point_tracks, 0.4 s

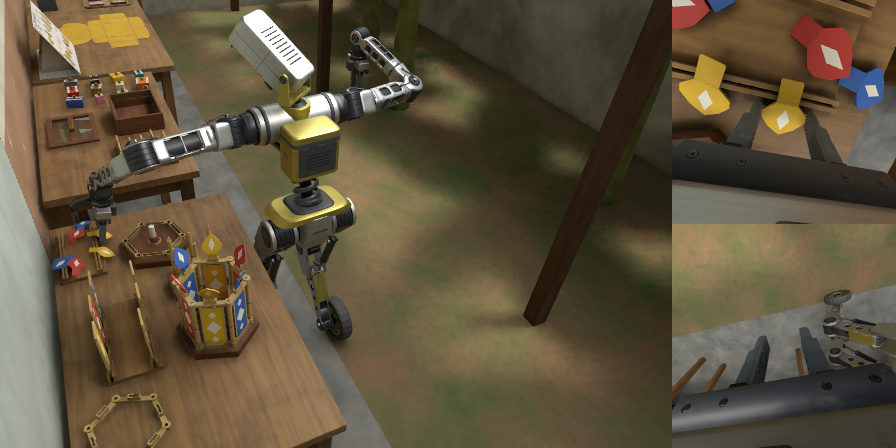R 83 -573 2190, -5 77 63, 42 59 -69, 39. L -802 29 1800, -24 81 54, -44 -59 68, 53. Base. Camera 1233, 5 -77 -63
0: (357.2, 57.1, 2.115)
1: (351.7, 82.3, 2.211)
2: (358.1, 88.1, 2.170)
10: (100.4, 202.3, 1.736)
11: (99.0, 225.1, 1.825)
12: (101.8, 237.8, 1.775)
base: (0.000, 0.000, 0.000)

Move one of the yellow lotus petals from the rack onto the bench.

0: (357.1, 57.1, 2.115)
1: (351.7, 82.3, 2.211)
2: (358.0, 88.1, 2.170)
10: (98.4, 195.3, 1.717)
11: (97.1, 219.1, 1.805)
12: (99.8, 231.0, 1.758)
